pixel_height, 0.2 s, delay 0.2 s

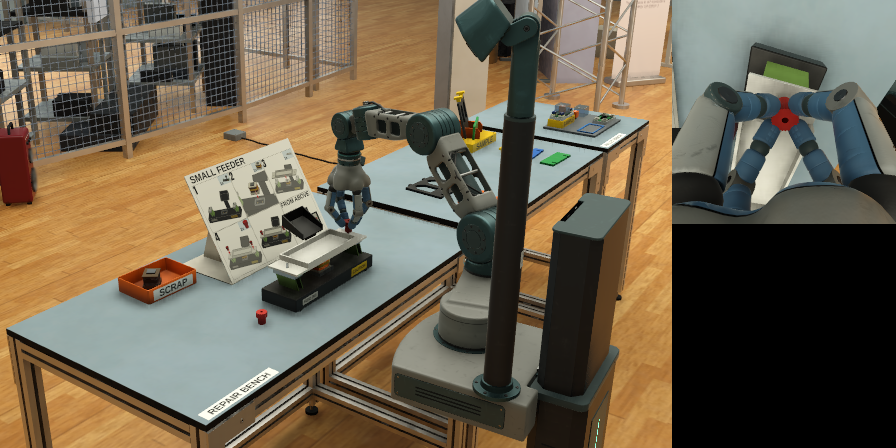R 36 858 2102, 0 100 0, 42 0 -91, 19, tips 0 -18 156, 19 0 157, 0 20 157, -18 0 156. Base. Camera 995, 0 38 92, 100 0 0

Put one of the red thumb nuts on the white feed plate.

R347221132500500500485t500535473i449500449m500449448r550500451 B500500500
